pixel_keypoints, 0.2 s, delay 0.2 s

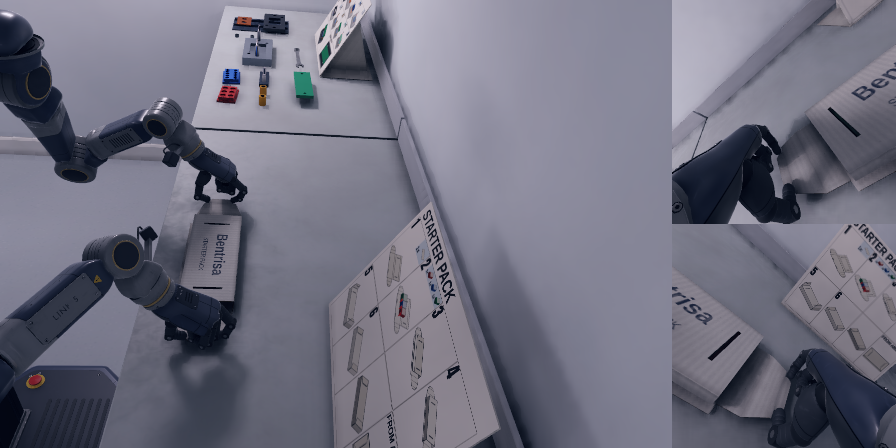R -239 205 959, -10 78 61, 99 3 13, 28, tips 16 17 108, 16 77 108, 6 44 66, -10 42 59, -22 41 53. L -272 -49 1276, -10 78 61, -99 -2 -13, 28, tips 16 -18 107, 16 -78 108, 7 -44 66, -10 -42 58, -22 -41 53. Base. Camera 1634, 10 -78 -61

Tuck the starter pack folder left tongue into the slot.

R361588496354660497373660495t501508498i501490497m500501497r500501498l500501499 L383397491377463492391464490t501492498i501510497m500499497r500499499l500499499 B500500500
